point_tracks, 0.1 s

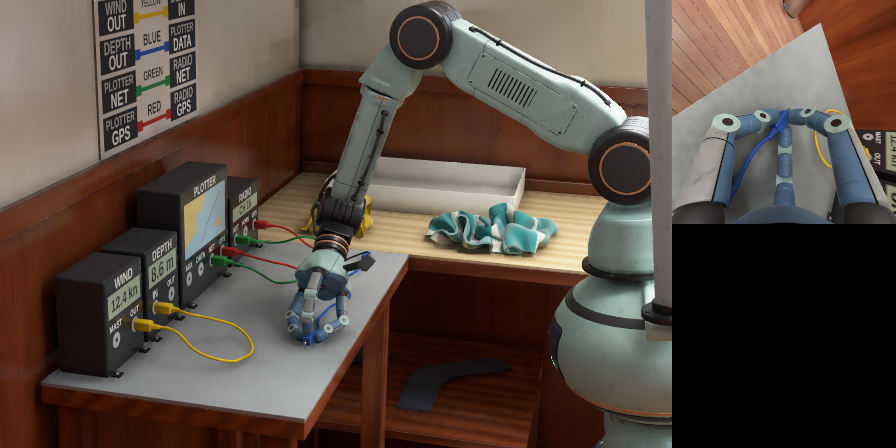R -43 173 1687, -20 77 -60, -90 -39 -19, 13, tips 0 -15 145, 11 7 144, -13 9 145. Base. Camera 1487, 2 -96 -29
0: (324.0, 271.0, 1.759)
1: (317.8, 334.8, 1.690)
2: (298.9, 327.2, 1.684)
3: (0.000, -0.015, 0.145)
4: (0.011, 0.007, 0.144)
5: (-0.013, 0.009, 0.145)
base: (0.000, 0.000, 0.000)

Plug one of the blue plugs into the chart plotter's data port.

0: (323.8, 272.2, 1.760)
1: (313.4, 334.5, 1.689)
2: (302.1, 329.9, 1.686)
3: (0.000, -0.005, 0.141)
4: (-0.001, 0.000, 0.137)
5: (0.000, 0.000, 0.138)
